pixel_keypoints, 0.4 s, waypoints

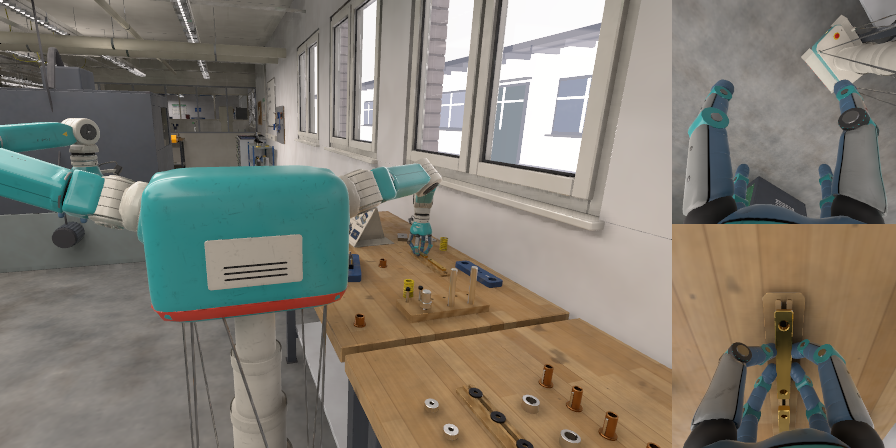R 333 112 1545, -1 97 25, 87 13 -48, 19, tips 0 -17 123, 16 0 123, 0 16 123, -17 0 122. L -662 -32 1055, -1 97 26, 96 -6 27, 126, tips 0 73 123, 73 0 123, 0 -73 123, -73 0 123. Base. Camera 529, 1 -97 -26

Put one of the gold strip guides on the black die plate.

R581488493576531490582532495t500516491i476500486m500476486r522500488 L251415501 B501500500
